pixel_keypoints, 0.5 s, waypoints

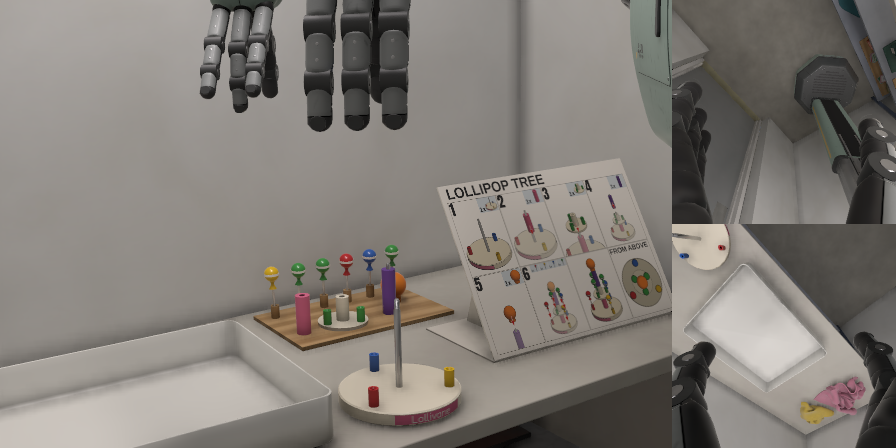R -88 -147 987, 5 97 24, -15 24 -96, 120, tips 0 -70 145, 23 103 129, 0 68 147, -23 103 129. L 24 -90 619, 5 97 23, 15 -24 96, 126, tips 0 76 145, 23 -74 147, 0 -74 147, -23 -74 147. Base. Camera 562, -4 -97 -23

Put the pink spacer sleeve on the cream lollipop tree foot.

R423213601438355578418374620t500514500i500500501m500479499r500500501 L527091502 B500500500
